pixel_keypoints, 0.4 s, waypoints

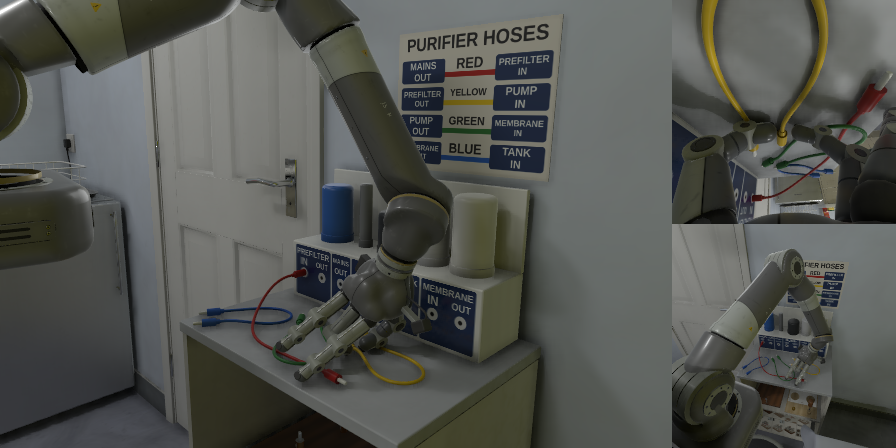R 31 210 875, -31 82 47, -80 4 -60, 18, tips 0 -21 158, 30 125 157, 0 20 160, -30 125 156. Camera 394, 0 -98 -21

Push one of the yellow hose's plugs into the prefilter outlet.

R542605503523685497512688506t500506500i500500500m500492500r500500500
